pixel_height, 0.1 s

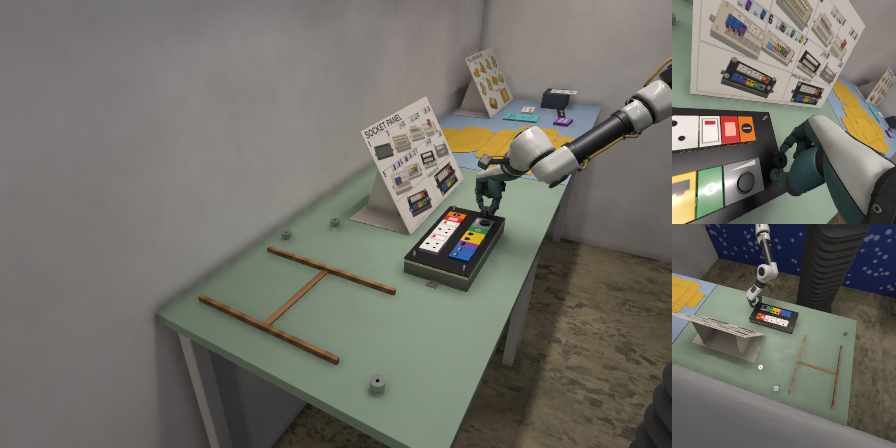R 369 529 1015, 0 100 0, -29 0 96, 16, tips 15 24 124, 16 67 125, 7 45 70, -10 41 63, -21 40 57. Base. Camera 599, -2 48 87, 100 4 0

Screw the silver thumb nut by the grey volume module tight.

R485207069500500500494t485506500i514495500m500500499r500500500l500500500
